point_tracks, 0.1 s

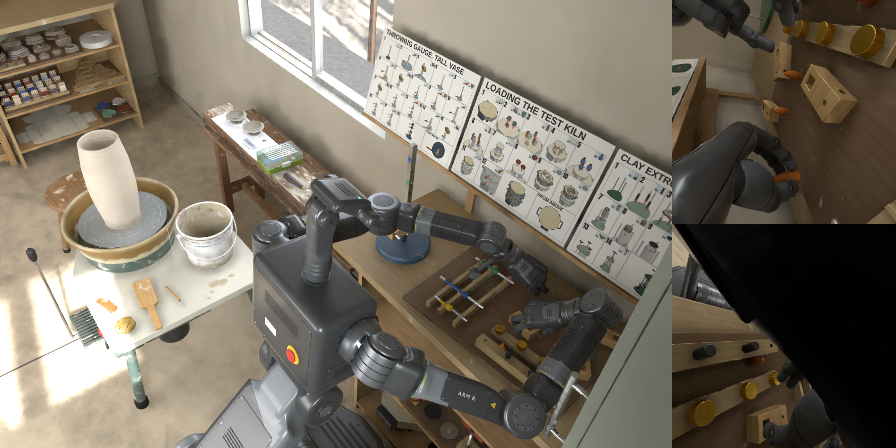R 506 272 1514, 5 42 91, -98 -14 12, 50, tips 15 14 124, 24 79 125, 6 79 126, -10 40 66, -21 39 59. L 558 177 1661, 47 37 80, -59 -54 60, 9, tips 16 -36 125, 24 -58 125, 6 -61 126, -10 -41 60, -21 -40 54. Base. Camera 1315, 0 -74 -67
0: (544.1, 315.8, 1.405)
1: (545.6, 330.8, 1.509)
2: (517.6, 326.3, 1.518)
3: (0.015, 0.014, 0.124)
4: (0.024, 0.079, 0.125)
5: (0.006, 0.079, 0.126)
6: (-0.010, 0.040, 0.066)
7: (-0.021, 0.039, 0.059)
10: (523.3, 272.9, 1.565)
11: (528.4, 282.5, 1.669)
12: (536.5, 288.7, 1.652)
13: (0.016, -0.036, 0.125)
14: (0.024, -0.058, 0.125)
15: (0.006, -0.061, 0.126)
16: (-0.010, -0.041, 0.060)
17: (-0.021, -0.040, 0.054)
base: (0.000, 0.000, 0.000)

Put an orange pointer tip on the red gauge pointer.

0: (544.1, 315.8, 1.405)
1: (545.5, 330.8, 1.510)
2: (517.6, 326.3, 1.518)
4: (0.024, 0.080, 0.126)
5: (0.006, 0.080, 0.126)
6: (-0.010, 0.040, 0.065)
10: (515.8, 270.0, 1.560)
11: (520.0, 282.6, 1.663)
12: (525.8, 286.6, 1.651)
13: (0.016, -0.042, 0.123)
14: (0.024, -0.056, 0.124)
15: (0.006, -0.057, 0.125)
